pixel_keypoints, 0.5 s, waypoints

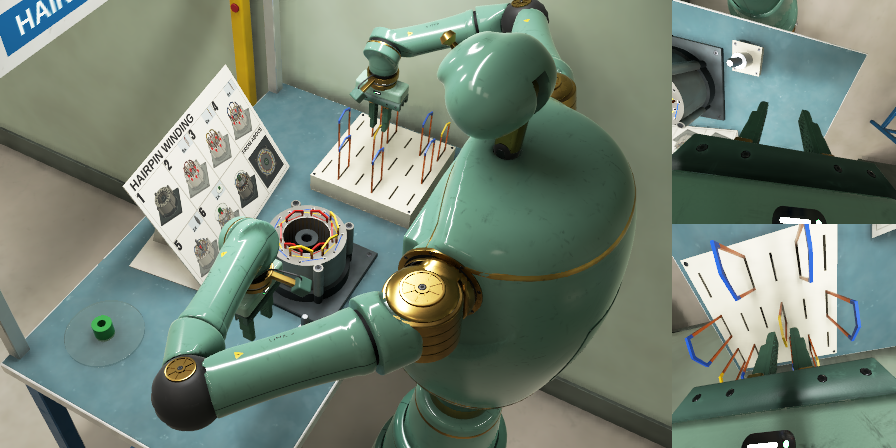R 100 -231 1793, -2 67 74, -88 -37 31, 18. L -135 169 1341, -1 67 74, -49 65 -59, 44. Base. Camera 1334, 2 -67 -74

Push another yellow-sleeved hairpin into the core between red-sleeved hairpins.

R545292503549357503535349503 L417581500 B500500500
